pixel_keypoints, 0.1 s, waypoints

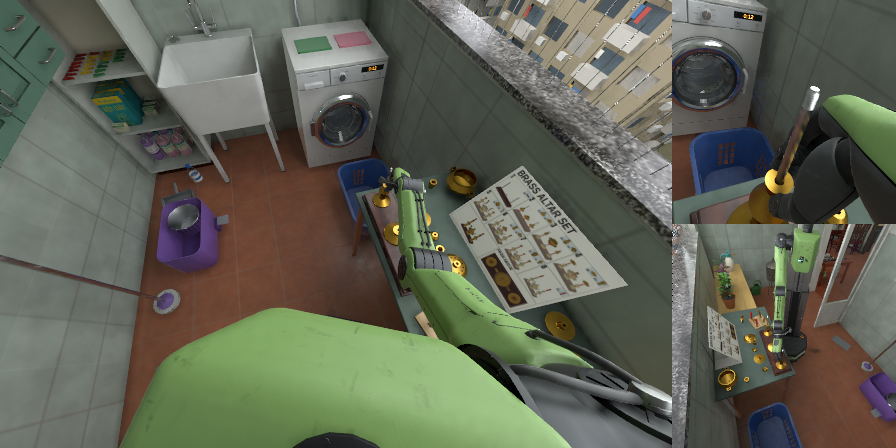R 202 -150 884, -26 24 94, 44 -83 33, 13, tips 12 33 124, 24 62 126, 6 61 125, -10 43 56. Base. Camera 884, 0 -48 -88

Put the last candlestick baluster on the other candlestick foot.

R565423507547451503551437508t500497500i500503500m500503500r500499500 B500500500
